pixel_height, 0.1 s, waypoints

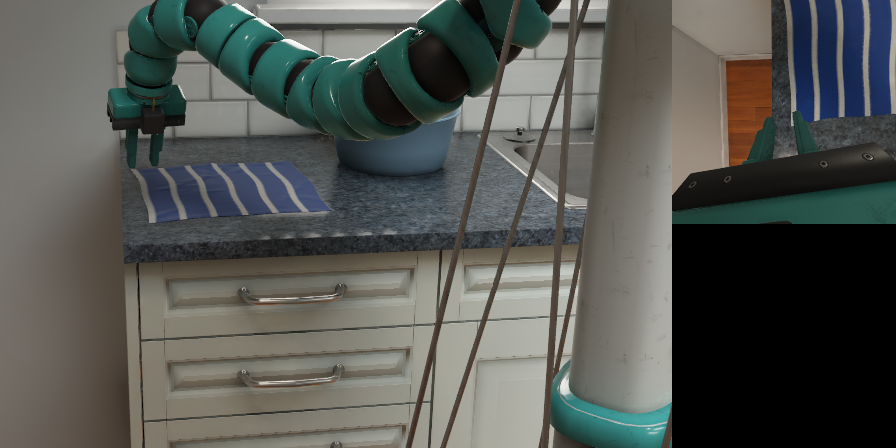R -291 487 1701, -15 93 35, 92 0 39, 25. Camera 591, 1 33 94, 100 -3 0

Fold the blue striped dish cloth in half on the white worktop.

R142175074500500500500
